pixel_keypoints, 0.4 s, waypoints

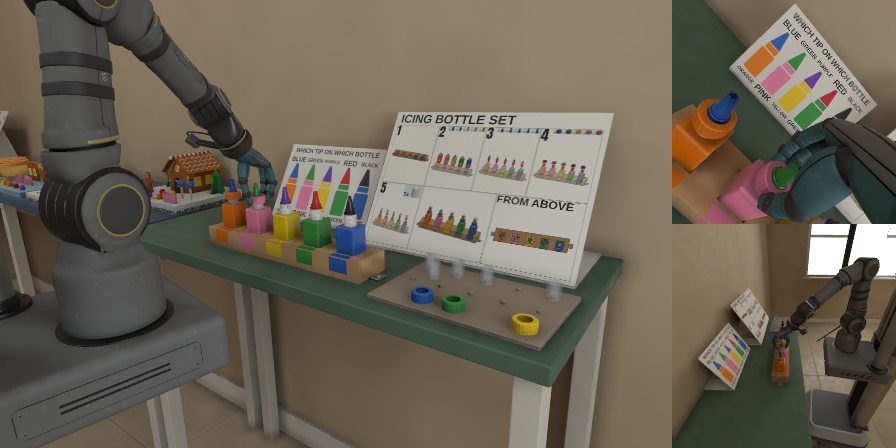R -162 -54 1002, 4 96 27, 63 -23 74, 26, tips 11 18 104, 20 57 105, 5 57 105. Base. Camera 329, -4 -96 -28

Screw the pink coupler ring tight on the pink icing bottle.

R416372500415462508427457493t504515497i499493498m500493497 B500500500
